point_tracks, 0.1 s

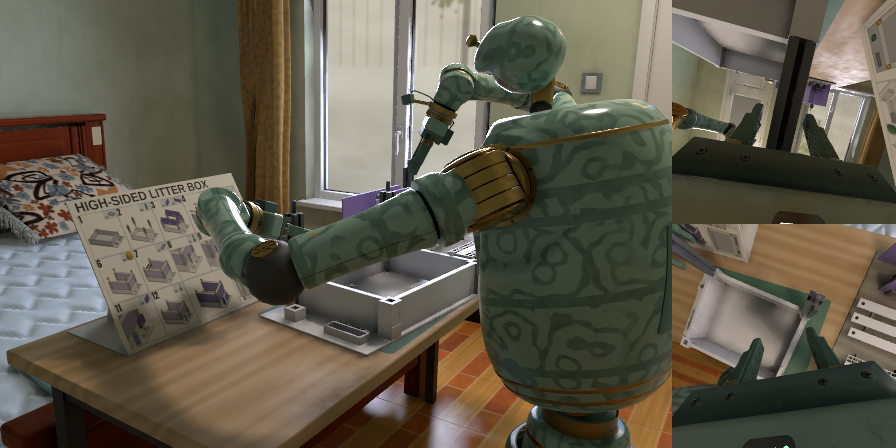R 182 -133 1432, -43 87 25, 9 -23 97, 60. L -88 16 1281, 62 18 77, -75 -15 64, 56. Base. Camera 1265, 0 -97 -23
0: (436.7, 119.0, 1.402)
1: (413.4, 168.4, 1.393)
2: (412.1, 163.5, 1.471)
10: (251.7, 220.2, 1.189)
11: (280.4, 227.7, 1.305)
12: (306.3, 233.5, 1.256)
base: (0.000, 0.000, 0.000)

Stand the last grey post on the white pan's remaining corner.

0: (436.4, 117.8, 1.400)
1: (412.5, 167.1, 1.393)
2: (413.3, 162.6, 1.470)
10: (243.2, 218.4, 1.170)
11: (272.7, 225.6, 1.287)
12: (299.8, 231.9, 1.236)
